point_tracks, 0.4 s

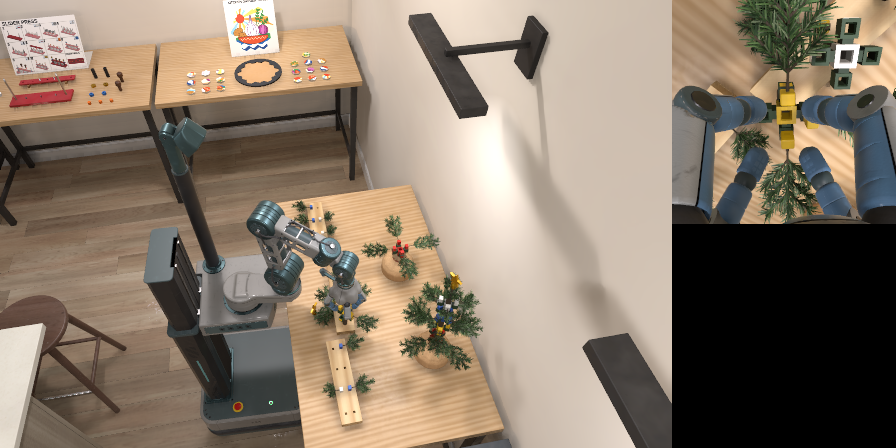R 32 295 1723, 0 63 78, 99 -10 8, 47, tips 0 -33 158, 33 0 158, 0 33 157, -33 0 157. Base. Camera 1665, -1 -63 -77
0: (344.3, 287.7, 1.630)
1: (334.7, 306.5, 1.720)
2: (353.2, 304.4, 1.725)
3: (0.000, -0.033, 0.158)
4: (0.033, 0.000, 0.158)
5: (0.000, 0.033, 0.157)
6: (-0.033, 0.000, 0.157)
base: (0.000, 0.000, 0.000)

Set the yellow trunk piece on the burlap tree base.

0: (344.5, 289.3, 1.642)
1: (334.9, 308.1, 1.732)
2: (353.3, 305.8, 1.737)
4: (0.034, 0.000, 0.158)
